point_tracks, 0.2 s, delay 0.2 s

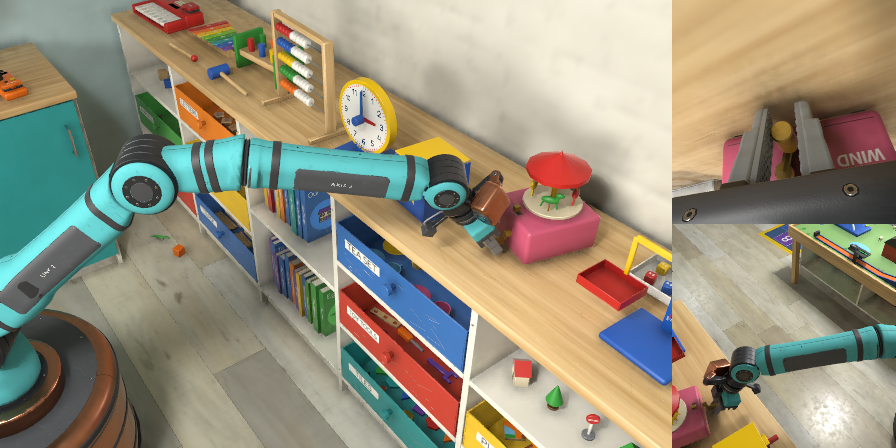R 327 43 1412, 55 55 63, -31 -57 76, 19. Camera 917, -3 -80 -60
0: (466.9, 211.8, 1.336)
1: (496.2, 249.3, 1.397)
2: (487.1, 238.3, 1.427)

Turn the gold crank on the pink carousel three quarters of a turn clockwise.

0: (464.1, 204.1, 1.342)
1: (493.4, 241.7, 1.402)
2: (484.4, 230.9, 1.432)
